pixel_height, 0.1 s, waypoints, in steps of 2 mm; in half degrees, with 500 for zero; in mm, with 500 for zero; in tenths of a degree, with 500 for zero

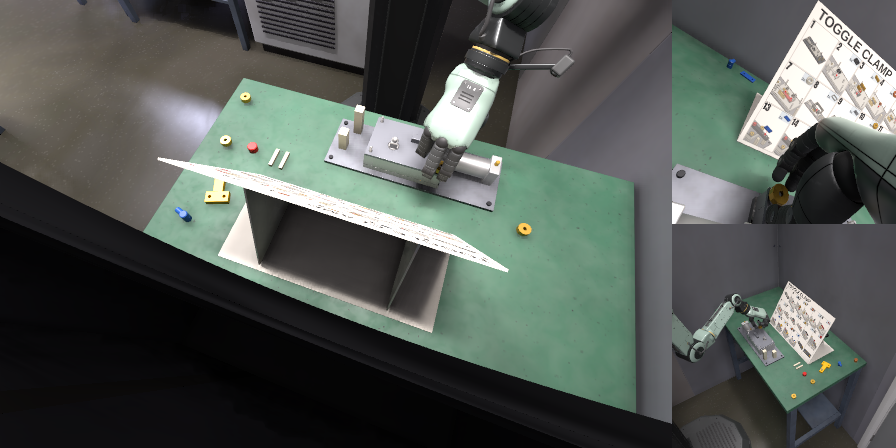R 196 506 347, -2 100 -2, -57 -3 -82, 26, tips 19 33 148, 31 79 150, 8 79 150, -13 48 79. Base. Camera 1405, -1 92 40, 100 1 0

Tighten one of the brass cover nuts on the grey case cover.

R442162450500481500499t500500500i500499500m500500501r500500500 B499500500
